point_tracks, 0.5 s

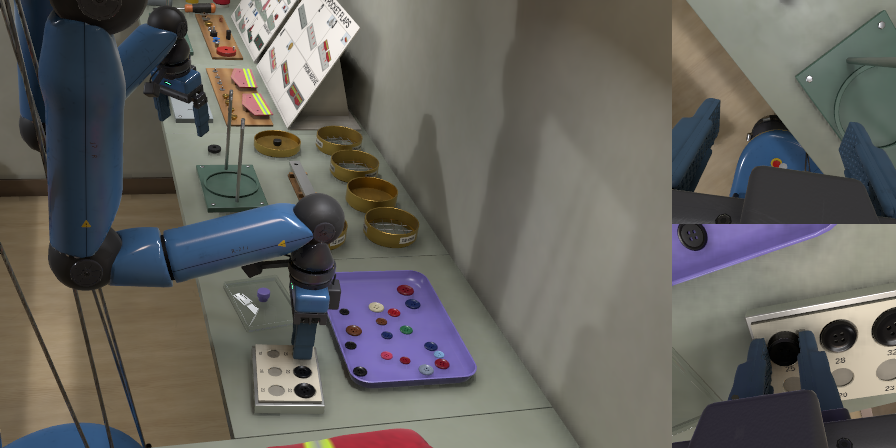R -52 186 1334, -12 86 49, 11 51 -86, 24. L -319 -215 1804, 2 74 67, 84 35 -41, 94. Base. Camera 870, 12 -86 -50
0: (309.3, 279.1, 1.274)
1: (299.9, 334.8, 1.352)
2: (302.1, 352.6, 1.315)
10: (174.1, 70.7, 1.723)
11: (203.6, 128.5, 1.780)
12: (161.6, 111.7, 1.827)
base: (0.000, 0.000, 0.000)

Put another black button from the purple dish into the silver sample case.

0: (309.0, 282.7, 1.278)
1: (299.6, 338.7, 1.354)
2: (301.7, 355.3, 1.319)
10: (174.4, 70.8, 1.723)
11: (203.8, 128.5, 1.780)
12: (161.8, 111.8, 1.827)
